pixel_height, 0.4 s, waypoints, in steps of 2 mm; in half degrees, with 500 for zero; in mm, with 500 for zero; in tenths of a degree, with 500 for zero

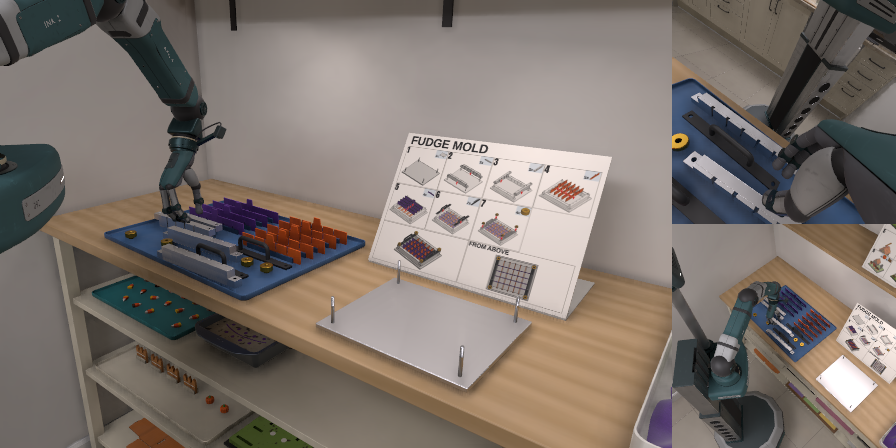R -322 362 1127, 30 95 6, -57 23 -79, 25, tips 16 28 124, 24 67 125, 6 68 125. Base. Camera 1309, 0 33 95, 100 0 0

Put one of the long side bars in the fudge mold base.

R195216467500500500502t500498500i500500500m500501500
